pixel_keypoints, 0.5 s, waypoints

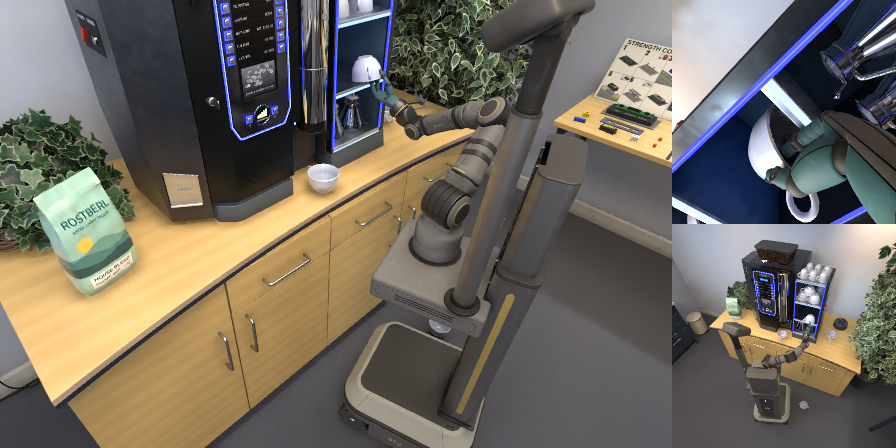R 137 -487 1376, -27 -86 -43, -76 -8 64, 0, tips 13 31 104, 17 42 105, 5 43 105. Base. Camera 1667, 3 -77 -64

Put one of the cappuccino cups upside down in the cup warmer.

R551336506543282512538284512t502520491i500488495m500492496 B500500500
